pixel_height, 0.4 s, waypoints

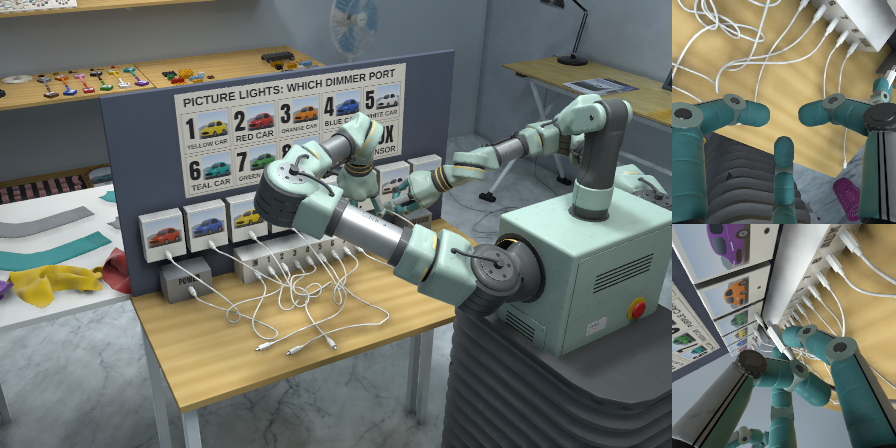R 124 748 1505, -80 55 23, 20 61 -76, 19, tips 0 28 103, 7 3 146, -16 6 151. L 45 697 1347, -3 94 33, -7 -33 94, 28, tips 0 22 133, 19 -11 133, -19 -11 132. Base. Camera 924, 0 47 88, 100 0 0

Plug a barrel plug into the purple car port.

R377207154523524476485t500500500i491498496m508498497 L347227236470449491499t500500500i500500500m501501500 B500500500
